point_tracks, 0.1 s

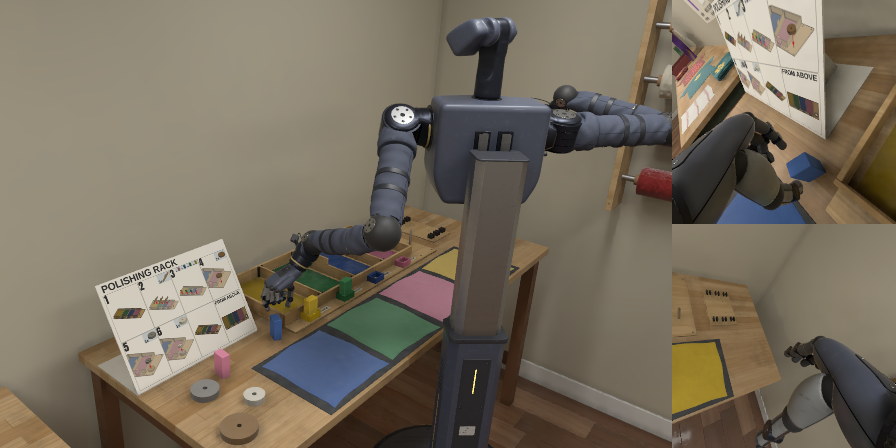R 694 -260 2057, -4 93 38, -6 -38 92, 96, tips 15 -12 123, 21 106 124, 4 106 125, -13 107 122, -28 104 102. L -173 242 1784, -4 92 38, 91 -13 40, 30, tips 15 -16 124, 15 -77 125, 6 -44 74, -10 -41 66, -21 -39 59. Base. Camera 1009, 4 -93 -38
0: (543.3, 112.3, 2.011)
1: (543.9, 151.7, 2.003)
2: (531.4, 142.8, 2.110)
3: (0.015, -0.012, 0.123)
4: (0.021, 0.106, 0.124)
5: (0.004, 0.106, 0.125)
6: (-0.013, 0.107, 0.122)
7: (-0.028, 0.104, 0.102)
10: (276.8, 268.2, 1.738)
11: (284.5, 302.8, 1.794)
12: (268.7, 305.9, 1.774)
13: (0.015, -0.016, 0.124)
14: (0.015, -0.077, 0.125)
15: (0.006, -0.044, 0.074)
16: (-0.010, -0.041, 0.066)
17: (-0.021, -0.039, 0.059)
base: (0.000, 0.000, 0.000)

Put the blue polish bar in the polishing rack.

0: (543.2, 112.4, 2.012)
1: (543.8, 151.8, 2.004)
2: (531.3, 142.9, 2.111)
10: (275.9, 271.7, 1.740)
11: (283.6, 306.2, 1.795)
12: (267.8, 309.3, 1.775)
13: (0.016, -0.015, 0.124)
